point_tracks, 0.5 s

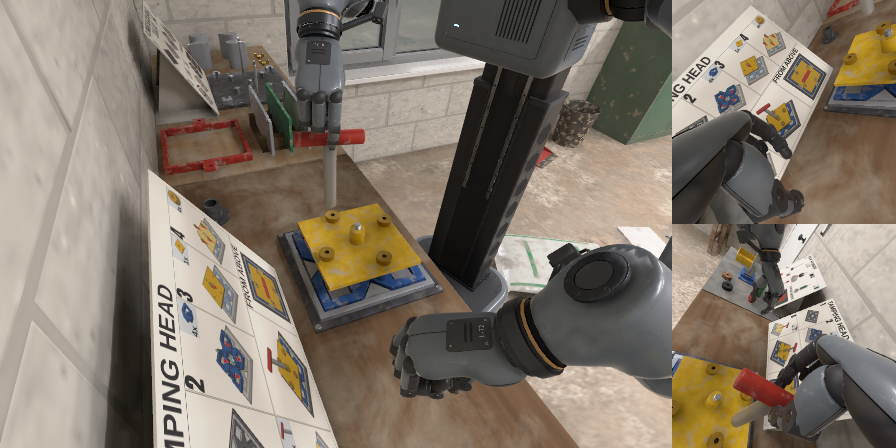R -13 -137 576, -3 75 67, -4 66 -75, 9, tips 16 28 123, 25 60 125, 6 45 64, -14 42 57. L 106 175 424, -2 75 66, 97 17 -16, 24, tips 17 -19 124, 26 -74 125, 6 -44 75, -13 -41 66. Camera 1324, 2 -75 -66
0: (327.8, 54.4, 0.496)
1: (327.0, 130.9, 0.586)
2: (326.1, 139.8, 0.565)
3: (0.016, 0.028, 0.123)
4: (0.025, 0.060, 0.125)
5: (0.006, 0.045, 0.064)
6: (-0.014, 0.042, 0.057)
10: (451.4, 314.6, 0.345)
11: (446.8, 380.3, 0.421)
12: (408.3, 371.2, 0.428)
13: (0.017, -0.019, 0.124)
14: (0.026, -0.074, 0.125)
15: (0.006, -0.044, 0.075)
16: (-0.013, -0.041, 0.066)

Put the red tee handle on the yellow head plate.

0: (366.5, 68.2, 0.487)
1: (358.9, 145.4, 0.574)
2: (362.1, 152.0, 0.559)
3: (0.023, 0.054, 0.114)
4: (0.023, 0.035, 0.113)
6: (-0.013, 0.042, 0.057)
10: (451.9, 314.5, 0.345)
11: (447.3, 380.2, 0.421)
12: (408.5, 371.1, 0.428)
